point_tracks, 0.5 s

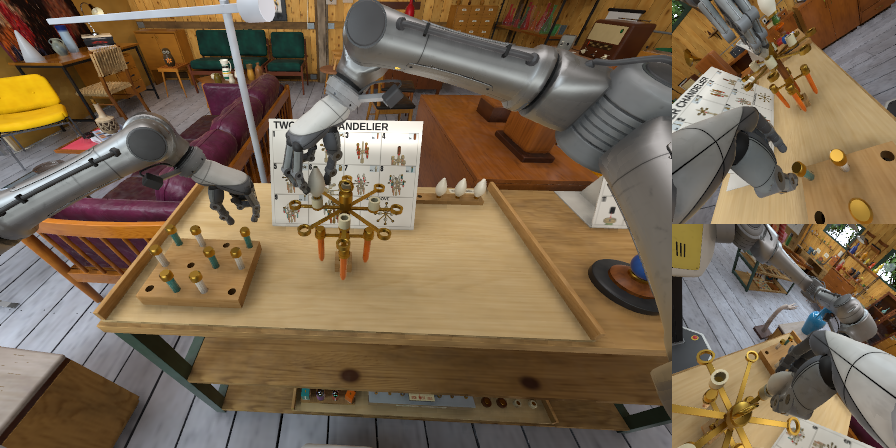R -40 -83 496, 0 73 68, -91 28 -30, 29, tips 15 28 135, 26 73 136, 7 73 135, -11 43 71. L -222 -13 602, 0 74 68, -98 14 -16, 21, tips 14 -25 135, 16 -78 136, 7 -47 80, -11 -44 71. Base. Camera 1335, 0 -74 -68
0: (310.7, 117.9, 0.414)
1: (326.2, 177.6, 0.503)
2: (302.5, 183.4, 0.488)
3: (0.015, 0.028, 0.135)
4: (0.026, 0.073, 0.136)
5: (0.007, 0.073, 0.135)
6: (-0.011, 0.043, 0.071)
10: (226.3, 173.4, 0.521)
11: (231.7, 218.8, 0.599)
12: (249.9, 216.4, 0.605)
13: (0.014, -0.025, 0.135)
14: (0.016, -0.078, 0.136)
15: (0.007, -0.047, 0.080)
16: (-0.011, -0.044, 0.071)
base: (0.000, 0.000, 0.000)

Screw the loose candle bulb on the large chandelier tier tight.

0: (310.5, 117.8, 0.414)
1: (322.1, 178.5, 0.500)
2: (307.3, 182.8, 0.490)
3: (0.016, 0.043, 0.130)
4: (0.025, 0.064, 0.133)
5: (0.007, 0.067, 0.133)
6: (-0.011, 0.043, 0.068)
10: (226.2, 173.4, 0.520)
11: (231.7, 218.9, 0.598)
12: (249.8, 216.4, 0.604)
14: (0.016, -0.077, 0.136)
15: (0.007, -0.047, 0.079)
